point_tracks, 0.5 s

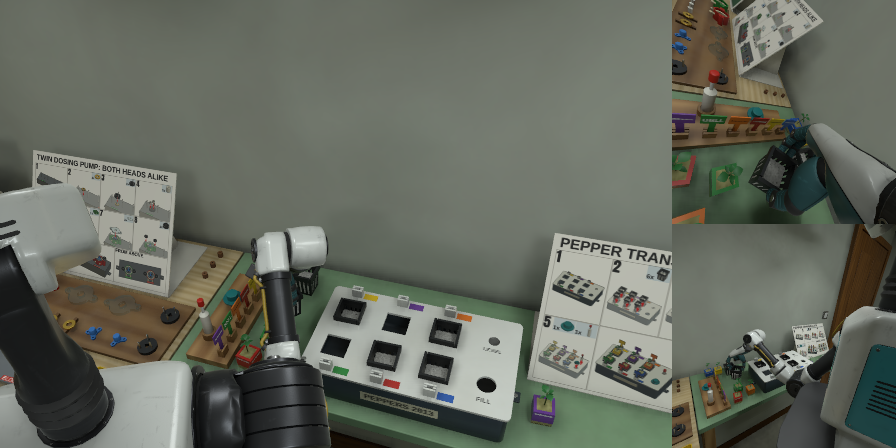R -109 144 1251, 6 78 63, -51 -52 69, 51, tips 15 12 124, 24 79 125, 6 79 125, -10 42 56, -22 42 51. Base. Camera 997, -6 -78 -63
0: (277.5, 248.1, 1.175)
1: (291.6, 300.0, 1.226)
2: (276.8, 280.1, 1.275)
3: (0.015, 0.012, 0.124)
4: (0.024, 0.079, 0.125)
5: (0.006, 0.079, 0.125)
6: (-0.010, 0.042, 0.056)
7: (-0.022, 0.042, 0.051)
base: (0.000, 0.000, 0.000)

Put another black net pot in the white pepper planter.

0: (300.4, 247.0, 1.085)
1: (316.8, 298.2, 1.146)
2: (295.3, 286.4, 1.174)
3: (0.016, 0.027, 0.122)
4: (0.023, 0.071, 0.124)
5: (0.006, 0.071, 0.123)
6: (-0.011, 0.042, 0.056)
7: (-0.021, 0.041, 0.052)
